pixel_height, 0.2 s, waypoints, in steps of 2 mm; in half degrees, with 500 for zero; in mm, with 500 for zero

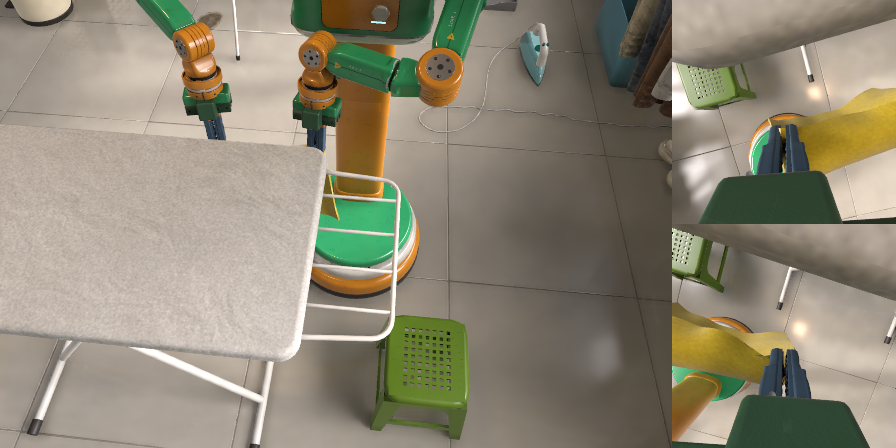R -236 801 702, 3 98 -20, -99 1 -10, 3. L -45 802 678, -5 98 -20, -96 1 28, 3. Camera 1574, -1 84 55, 100 1 0

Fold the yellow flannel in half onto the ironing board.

R213129416499500500498 L314139415500501499497
